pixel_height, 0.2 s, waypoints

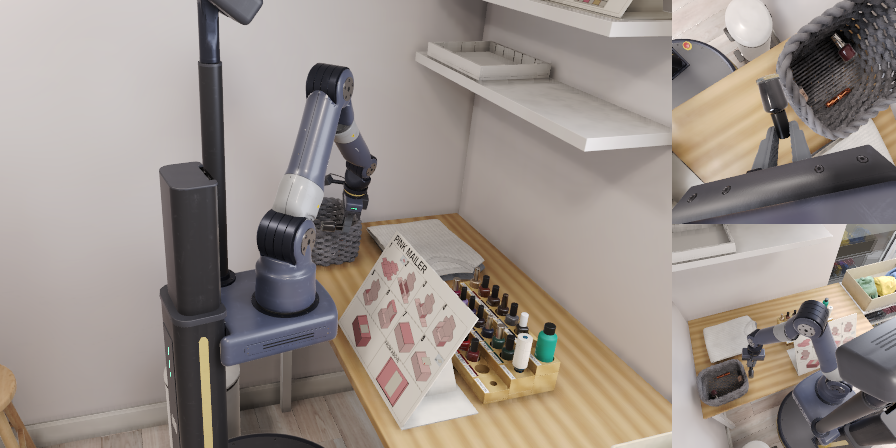R 68 872 1790, -14 97 20, -5 -21 98, 18. Base. Camera 1034, 2 44 90, 100 -4 0

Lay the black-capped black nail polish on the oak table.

R347265064477518501494 B500500500
